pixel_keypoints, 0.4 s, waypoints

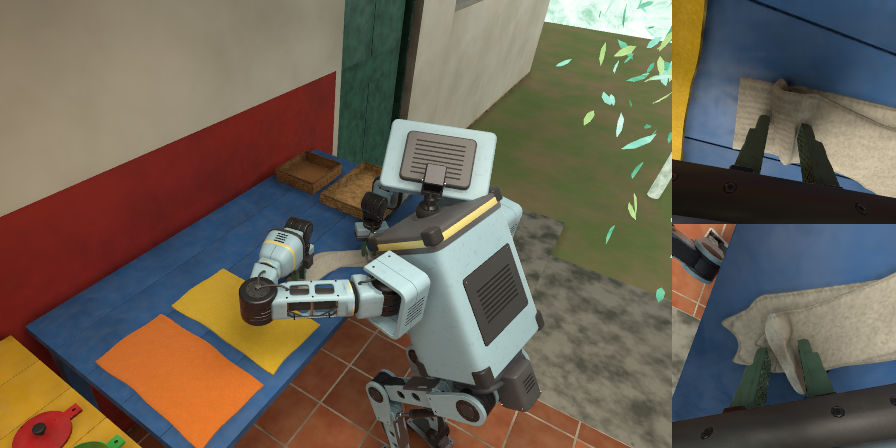R 119 102 1694, -5 81 58, -99 5 -16, 30. L -122 186 1557, -4 81 58, 49 -49 72, 30. Base. Camera 1090, 5 -81 -59

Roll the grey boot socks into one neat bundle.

R535494494540535495524536494 L462534494467568496457583492 B500500500
